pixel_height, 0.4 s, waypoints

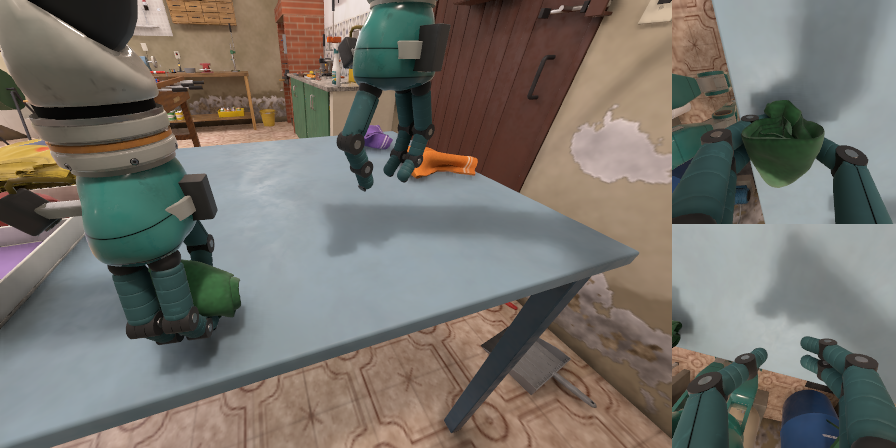R 56 110 272, 0 100 -1, 79 1 61, 36, tips 0 -27 145, 12 26 147, -12 26 146. L -134 199 149, -1 100 0, -16 0 99, 14, tips 0 15 144, 12 -16 146, -12 -15 146. Base. Head -17 34. Camera 234, 0 57 82, 100 0 0

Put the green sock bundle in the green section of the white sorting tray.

R381170124500500500499t500500500i500500500m500500501 L181279067500500500487t500498499i500503499m500503499 B500500500 E500499
